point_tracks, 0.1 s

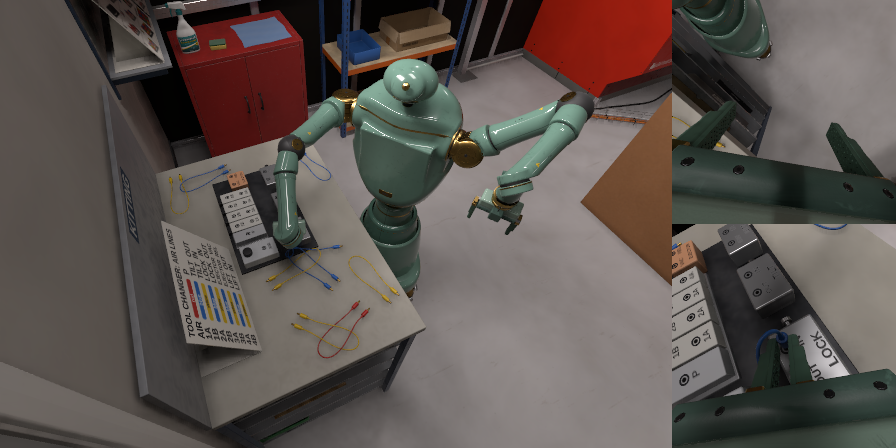R -172 -3 1362, -11 -17 98, 99 -7 10, 12. L 475 -6 1132, 4 48 87, 86 43 -28, 110. Base. Camera 2020, 0 -60 -80
0: (288.4, 228.1, 1.245)
1: (284.5, 222.4, 1.361)
2: (293.2, 221.8, 1.364)
10: (501.8, 200.2, 1.027)
11: (508.7, 230.2, 1.113)
12: (467.9, 212.2, 1.150)
base: (0.000, 0.000, 0.000)

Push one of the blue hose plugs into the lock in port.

0: (287.7, 227.7, 1.241)
1: (285.6, 222.3, 1.358)
2: (291.0, 221.9, 1.360)
10: (501.6, 200.3, 1.026)
11: (508.6, 230.3, 1.113)
12: (467.8, 212.3, 1.149)
